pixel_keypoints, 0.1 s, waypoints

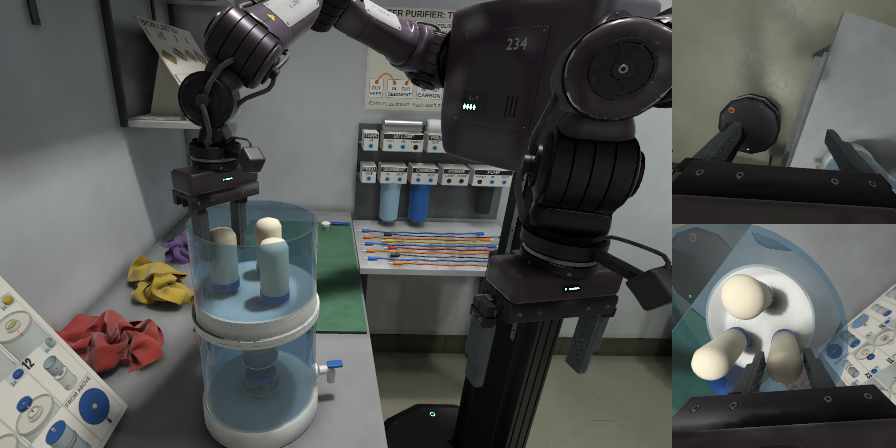R -169 32 572, -4 93 36, -62 26 -74, 49. L 201 147 401, -3 93 37, -98 4 -19, 110. Base. Camera 1322, 3 -93 -36

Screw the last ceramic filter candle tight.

R379413500394527475378535527 L717555501632718501743699499 B500500500
